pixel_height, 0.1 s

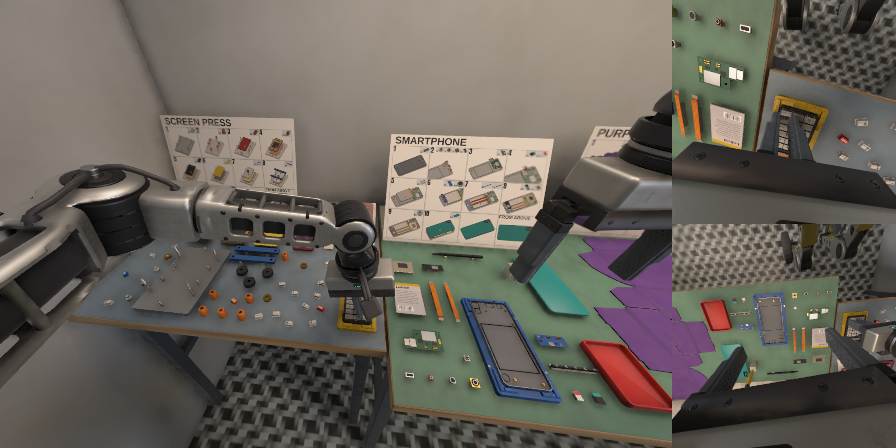R 269 192 171, 0 100 0, -100 0 -3, 110. L 59 402 250, 17 98 -2, -98 17 11, 12. Base. Camera 441, 0 60 80, 100 0 0

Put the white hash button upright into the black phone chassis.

R574267250 L365310037500500500495 B500500500
